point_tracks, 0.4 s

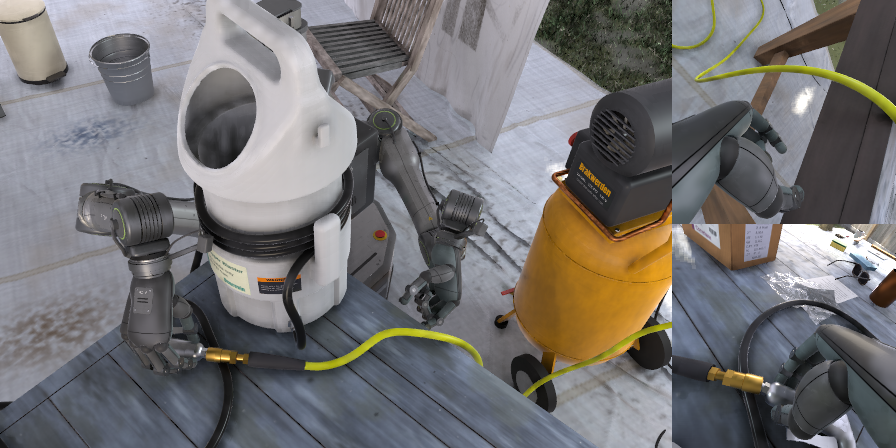R -246 216 977, 27 62 73, -23 78 -58, 23, tips 11 30 147, 25 70 149, 5 71 149, -15 72 145, -31 69 130. L 158 180 1180, -78 52 -36, -43 -85 -30, 31, tips 18 -22 148, 18 -90 149, 8 -52 89, -12 -48 78, -25 -47 71. Camera 1667, 0 -69 -72
0: (153.1, 315.2, 0.889)
1: (193.7, 339.8, 0.990)
2: (184.1, 362.9, 0.965)
3: (0.011, 0.030, 0.147)
4: (0.025, 0.070, 0.149)
5: (0.005, 0.071, 0.149)
6: (-0.015, 0.072, 0.145)
7: (-0.031, 0.069, 0.130)
10: (454.1, 279.0, 1.223)
11: (407.7, 301.1, 1.173)
12: (417.4, 321.5, 1.188)
13: (0.018, -0.022, 0.148)
14: (0.018, -0.090, 0.149)
15: (0.008, -0.052, 0.089)
16: (-0.012, -0.048, 0.078)
17: (-0.025, -0.047, 0.071)

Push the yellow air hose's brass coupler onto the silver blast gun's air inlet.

0: (146.6, 321.9, 0.890)
1: (192.4, 349.1, 0.982)
2: (186.9, 364.5, 0.965)
3: (0.025, 0.074, 0.129)
4: (0.023, 0.050, 0.141)
5: (0.005, 0.061, 0.145)
6: (-0.014, 0.062, 0.142)
7: (-0.032, 0.067, 0.129)
10: (453.9, 278.8, 1.223)
11: (407.4, 300.9, 1.173)
12: (417.3, 321.3, 1.188)
